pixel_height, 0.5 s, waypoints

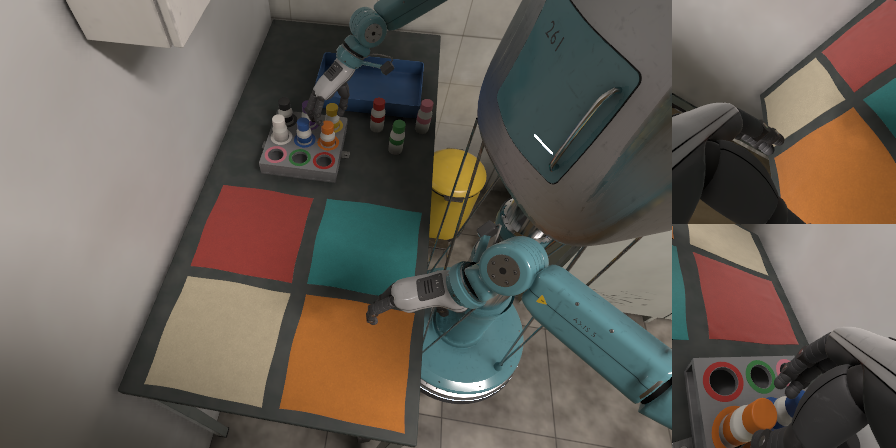R -18 749 795, -2 100 -2, -85 -3 -52, 44, tips 15 17 124, 21 76 125, 4 77 126. L 119 683 261, 0 100 0, 100 0 3, 96, tips 15 12 123, 21 -106 124, 4 -106 125. Base. Camera 885, 0 84 54, 100 0 0

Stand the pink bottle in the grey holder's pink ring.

R404092156501531497501t500501500i500500500m500500500 L408311203 B500500500
